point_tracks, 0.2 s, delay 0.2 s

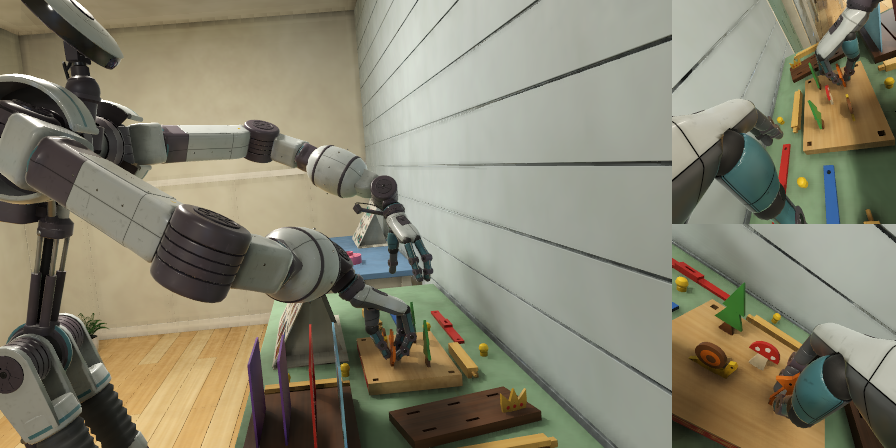R 128 288 1220, 14 98 12, 99 -14 3, 1, tips 22 46 153, 30 67 155, 6 68 154. L 200 135 1513, 9 99 11, -47 -6 88, 119, tips 21 14 152, 30 -130 154, 6 -130 154. Base. Camera 1252, -9 -99 -11
0: (384.3, 298.4, 1.205)
1: (386.4, 349.8, 1.220)
2: (395.6, 348.4, 1.220)
3: (0.022, 0.046, 0.153)
4: (0.030, 0.067, 0.155)
5: (0.006, 0.068, 0.154)
10: (402.6, 228.8, 1.500)
11: (391.8, 267.5, 1.575)
12: (420.6, 274.1, 1.452)
13: (0.021, 0.014, 0.152)
14: (0.030, -0.130, 0.154)
15: (0.006, -0.130, 0.154)
base: (0.000, 0.000, 0.000)

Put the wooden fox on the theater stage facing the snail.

0: (383.9, 299.3, 1.205)
1: (386.3, 350.6, 1.220)
2: (395.0, 349.3, 1.221)
3: (0.023, 0.056, 0.149)
4: (0.029, 0.061, 0.152)
5: (0.006, 0.064, 0.152)
10: (402.6, 228.9, 1.500)
11: (391.8, 267.6, 1.575)
12: (420.6, 274.3, 1.452)
13: (0.021, 0.013, 0.152)
